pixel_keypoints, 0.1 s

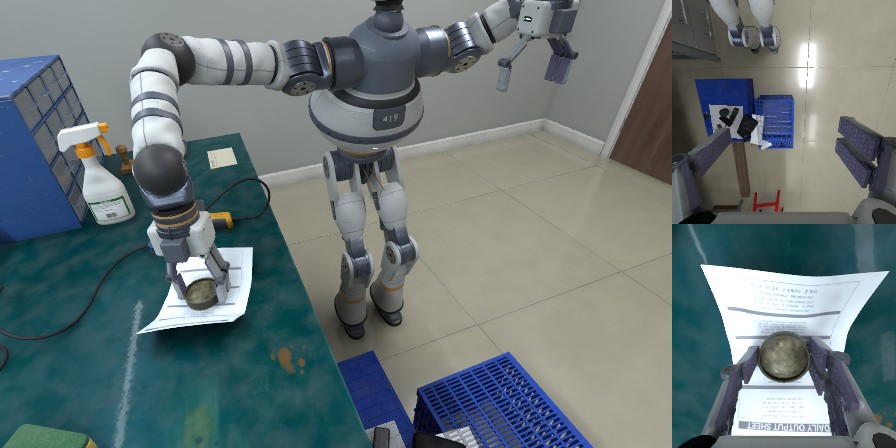R -234 113 640, 4 82 57, 100 -4 -1, 61. L 381 -273 724, 4 81 59, 94 -24 26, 120. Camera 480, -4 -81 -59

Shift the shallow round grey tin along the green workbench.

R343502478344587480384585481 L708191500
